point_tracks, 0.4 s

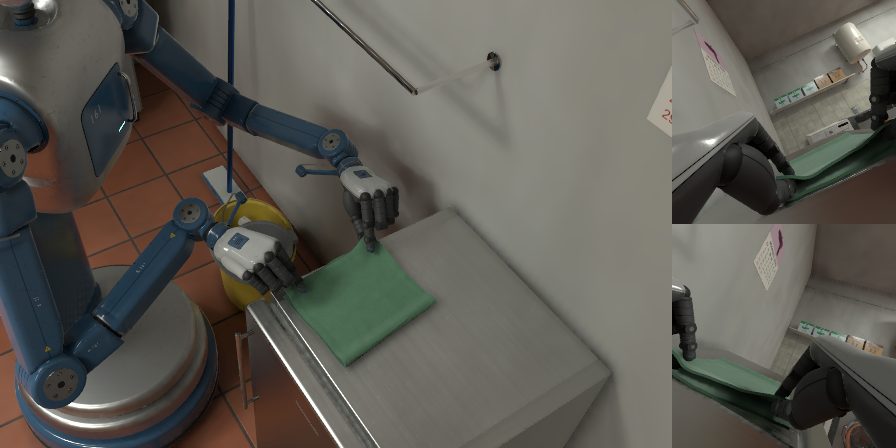R -82 137 1593, 65 70 30, 47 -7 -88, 0, tips 20 50 178, 24 70 177, 9 64 89, -14 61 79, -32 60 72. L 82 48 1684, 18 98 -2, -41 10 91, 0, tips 19 -46 176, 25 -66 176, 9 -64 89, -14 -61 80, -32 -59 73. Camera 2176, 4 -66 -75
0: (259.8, 248.2, 1.557)
1: (295.4, 286.0, 1.601)
2: (299.3, 286.0, 1.584)
3: (0.020, 0.050, 0.178)
4: (0.024, 0.070, 0.177)
5: (0.009, 0.064, 0.089)
6: (-0.014, 0.061, 0.079)
7: (-0.032, 0.060, 0.072)
10: (361.3, 192.5, 1.687)
11: (368.7, 243.9, 1.694)
12: (372.6, 243.3, 1.675)
13: (0.019, -0.046, 0.176)
14: (0.025, -0.066, 0.176)
15: (0.009, -0.064, 0.089)
16: (-0.014, -0.061, 0.080)
17: (-0.032, -0.059, 0.073)

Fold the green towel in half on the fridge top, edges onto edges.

0: (259.8, 248.2, 1.557)
1: (295.4, 286.0, 1.602)
2: (299.4, 286.1, 1.584)
3: (0.023, 0.068, 0.172)
4: (0.026, 0.057, 0.172)
6: (-0.015, 0.062, 0.079)
7: (-0.031, 0.060, 0.072)
10: (361.4, 193.3, 1.688)
11: (368.8, 244.7, 1.695)
12: (372.7, 244.1, 1.677)
13: (0.024, -0.070, 0.168)
14: (0.029, -0.043, 0.165)
16: (-0.015, -0.061, 0.080)
17: (-0.031, -0.059, 0.073)
